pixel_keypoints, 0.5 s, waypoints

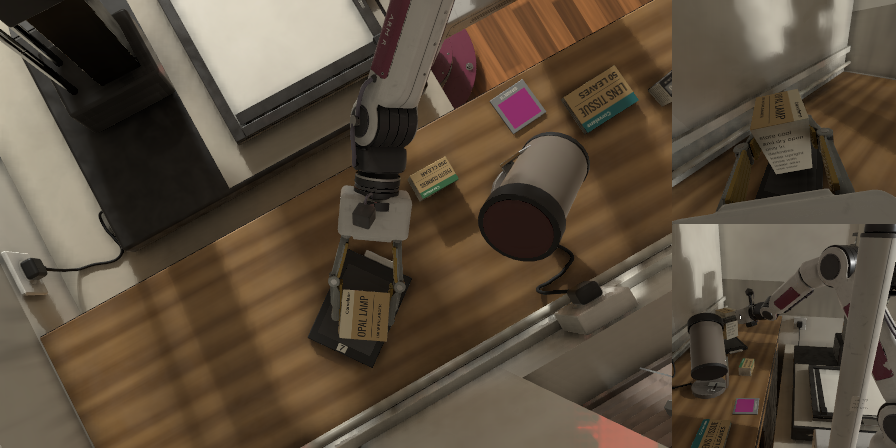R 41 126 885, -9 96 28, -100 -9 0, 66. Camera 1975, 1 -10 -99

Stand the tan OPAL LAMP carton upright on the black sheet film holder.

R535510514553627514500620514
